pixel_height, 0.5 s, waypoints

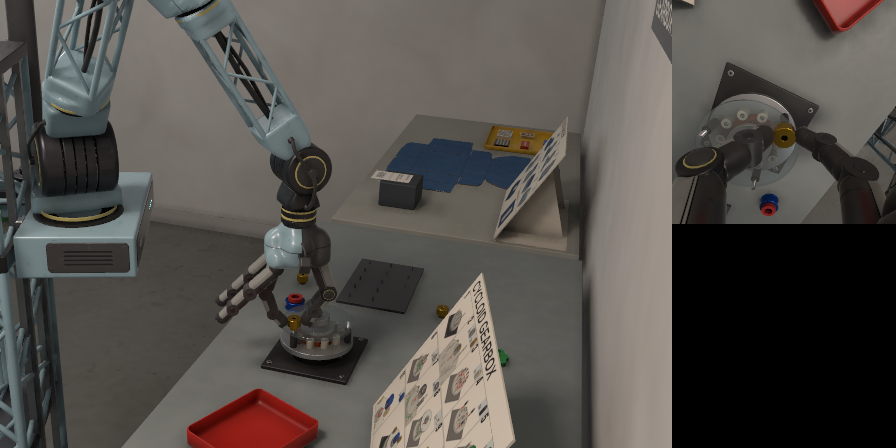R -38 687 1270, 0 100 0, -99 0 -12, 20, tips 0 -22 177, 30 126 155, 0 21 180, -30 127 155. Camera 792, 2 37 93, 100 -5 0

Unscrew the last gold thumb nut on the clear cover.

R294313107500542500502t500500499m500502500r500501500
